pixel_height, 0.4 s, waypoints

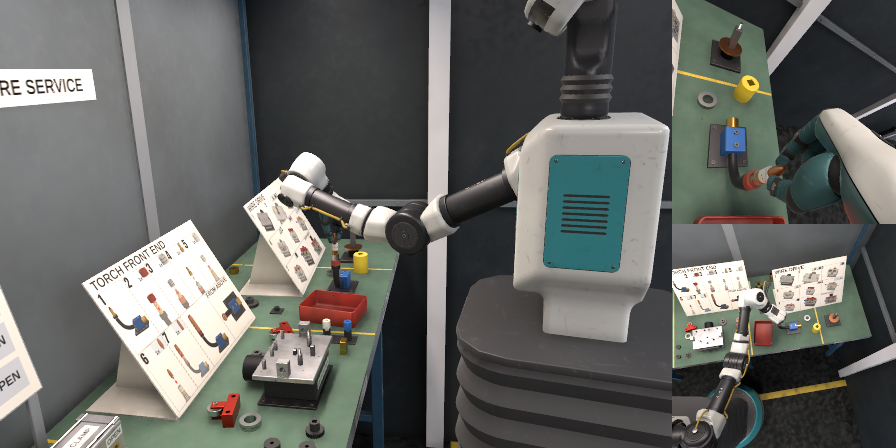R -19 416 1357, 0 100 0, 67 0 74, 4, tips 16 33 124, 16 59 125, 7 45 63, -10 43 56, -22 42 51. Base. Camera 600, -1 27 96, 100 4 0

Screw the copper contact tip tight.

R334236184500411501504t500498500i500503500m500499505r500498504l500499504 B500500500
